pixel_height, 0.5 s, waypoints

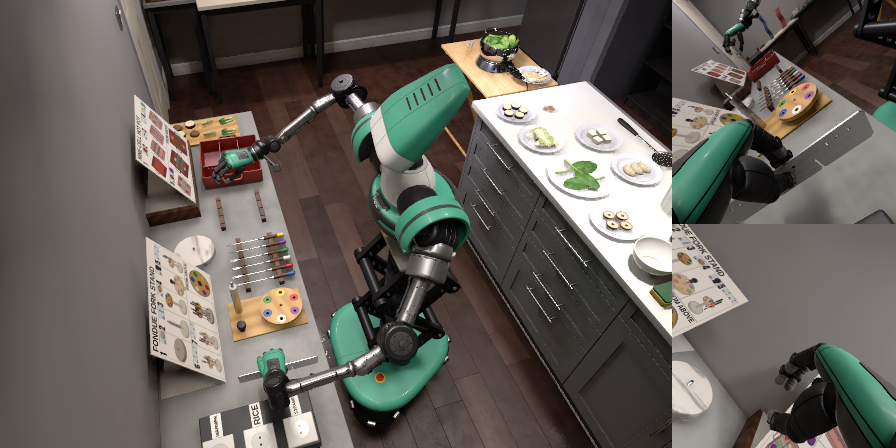R -409 1203 1311, -64 75 -18, -58 -63 -52, 30, tips 15 24 125, 24 69 125, 6 70 125, -10 40 66, -22 39 60. L -165 1347 655, -5 97 23, 24 24 -94, 0, tips 16 -41 124, 24 -53 125, 8 -53 125, -9 -40 61, -21 -39 55. Base. Camera 1435, 0 74 67, 100 0 0

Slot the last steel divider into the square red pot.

R222179232500500500501t500501500i500499500m500499500r500500500l500500500 L275349209507498502500t502479491i497510496m498510495r500499496l500499497 B500500500
